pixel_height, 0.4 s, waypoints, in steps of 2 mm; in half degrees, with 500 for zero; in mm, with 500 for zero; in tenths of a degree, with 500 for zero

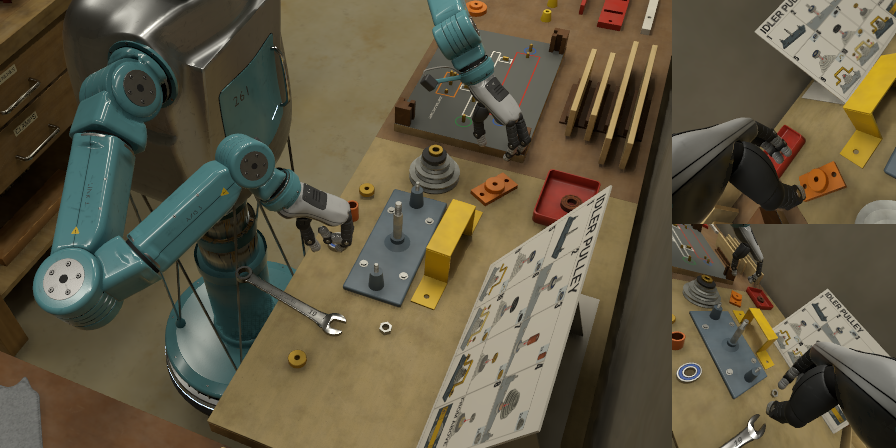R -50 883 748, 0 100 0, 100 0 -6, 11, tips 15 28 124, 15 65 125, 6 43 74. L 261 931 1017, 5 100 -3, -76 5 64, 43, tips 15 -18 124, 24 -76 126, 6 -76 125. Base. Camera 1899, -3 74 67, 100 4 0

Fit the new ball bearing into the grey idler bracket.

R327244508500500500501t500500500i500500500m500500500 L464129493504507505500t500500500i500501500m500500500 B500500500
